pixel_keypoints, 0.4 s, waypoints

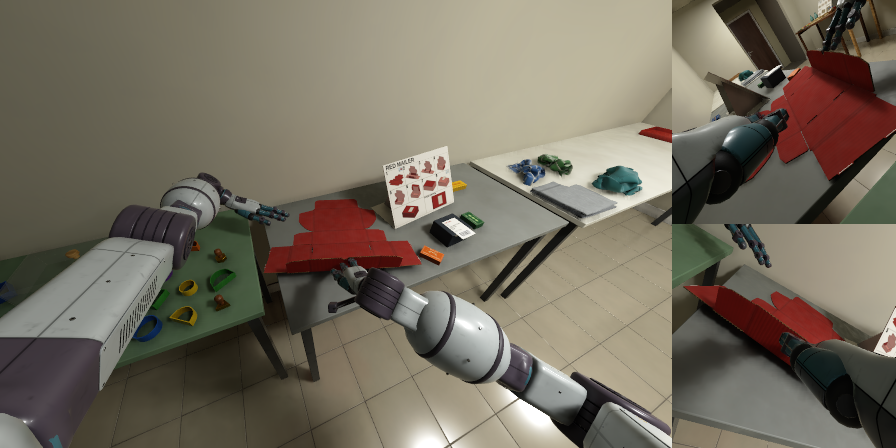R 53 233 698, 0 74 67, -14 -66 74, 33, tips 72 128 92, 38 174 124, 6 189 126. L -332 14 962, 17 72 67, -98 20 3, 35, tips 72 -128 92, 38 -178 119, 6 -189 126. Base. Head 0 42. Camera 1515, 0 -74 -67

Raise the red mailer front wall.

R518576499518624494514597504t501500500i501504495m500499501 L410471499417505499428502499t500499500i500501501m500500500 B503500500 E499500
